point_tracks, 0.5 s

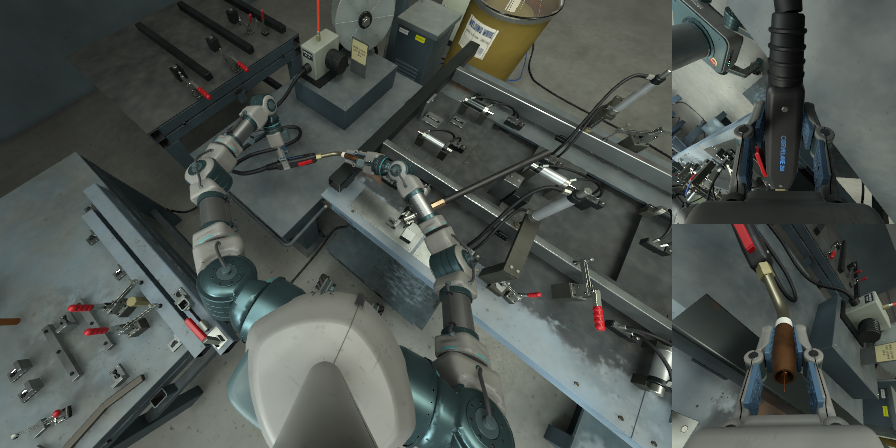R 54 -253 843, -71 -39 59, 18 -90 -39, 20. L -197 -244 900, 21 70 68, -6 -69 72, 36. Base. Camera 952, 0 -37 -93
0: (375.2, 163.3, 0.772)
1: (348.3, 161.1, 0.851)
2: (350.4, 150.3, 0.835)
10: (274.3, 133.0, 0.818)
11: (286.7, 158.8, 0.920)
12: (285.3, 165.6, 0.880)
base: (0.000, 0.000, 0.000)

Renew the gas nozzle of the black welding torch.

0: (376.5, 163.5, 0.769)
1: (348.8, 157.9, 0.838)
2: (352.0, 153.9, 0.842)
10: (274.3, 132.3, 0.815)
11: (286.3, 160.3, 0.904)
12: (285.8, 162.7, 0.890)
